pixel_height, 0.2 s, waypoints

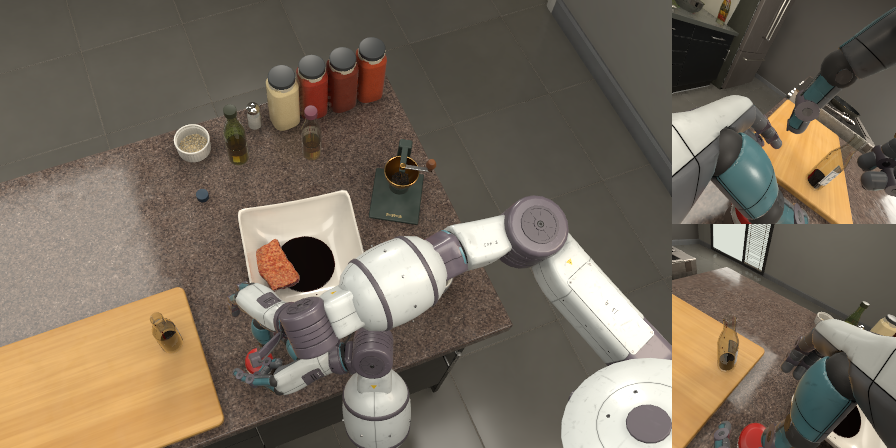R -144 1396 442, -20 97 -11, -51 -1 86, 79, tips 21 8 153, 29 107 155, 6 108 155. L -139 1478 417, -75 44 49, 55 0 84, 61, tips 22 -3 153, 21 -112 155, 9 -55 93. Camera 1618, 2 90 44, 100 -2 0

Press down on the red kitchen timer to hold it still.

done
